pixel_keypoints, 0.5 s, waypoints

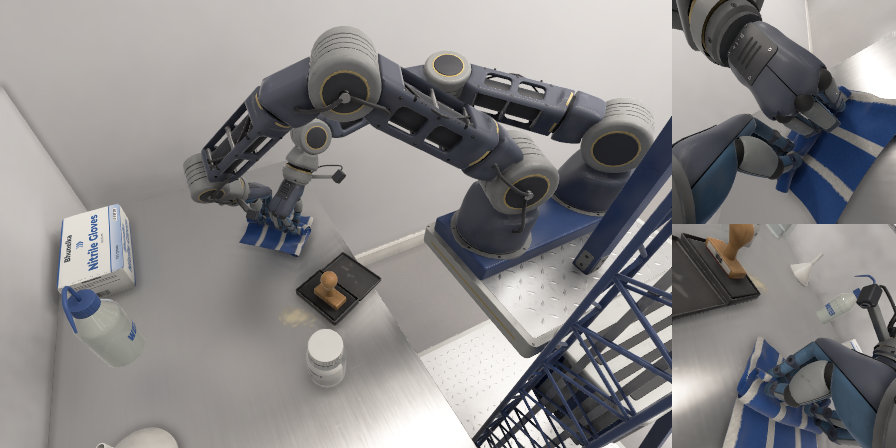R -103 11 856, 2 70 71, -61 58 -55, 0, tips 13 26 105, 21 38 104, 4 40 106, -10 37 101. L -169 -17 881, 3 69 72, -49 64 -59, 0, tips 14 -31 104, 18 -44 106, 3 -42 105, -11 -38 102. Camera 646, -2 -70 -71

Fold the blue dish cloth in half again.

R443453486452512486448516490t501516495i496493497m500494497r500500500 L413437486420500487425492487t500487495i499510496m500504498r500500500
